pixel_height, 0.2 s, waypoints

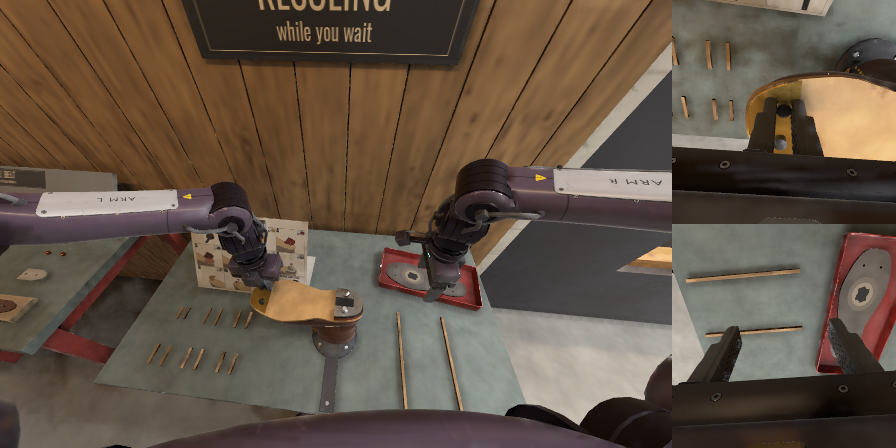R 217 492 267, 0 100 0, 10 0 99, 80. L -187 550 284, 0 100 0, 100 0 -10, 13. Base. Camera 800, 0 74 68, 100 0 0

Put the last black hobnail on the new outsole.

R425279309500500500500 L265285247500500500487 B500500500
